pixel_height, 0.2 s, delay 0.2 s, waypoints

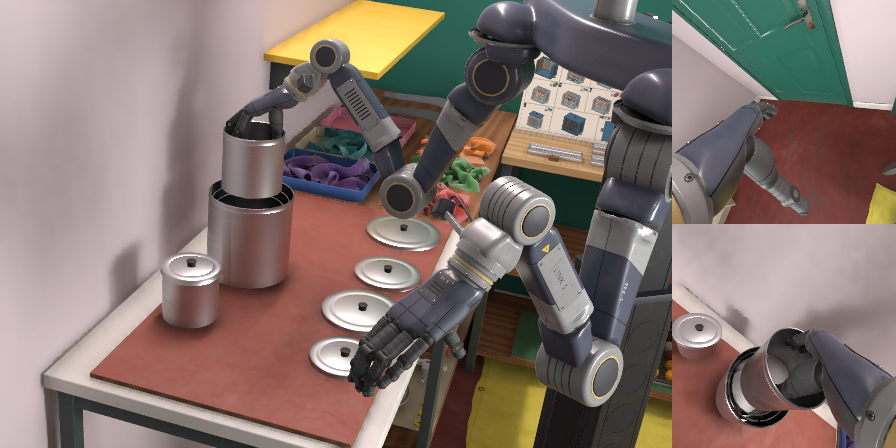R -97 620 1658, -5 100 -5, -99 -5 14, 84, tips 12 9 127, 21 107 124, 4 109 124, -13 110 120, -27 104 102. L 147 609 906, 0 100 0, 86 0 50, 96, tips 15 29 113, 21 -123 113, 4 -123 114, -13 -124 111, -29 -119 91. Base. Camera 910, 4 42 91, 100 -9 0

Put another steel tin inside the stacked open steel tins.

R258149290500500500512t509453481i500502498m499530486r500503499l496509492 L408369302t499500500i500500500m500500500r500500500l500500499 B500500500
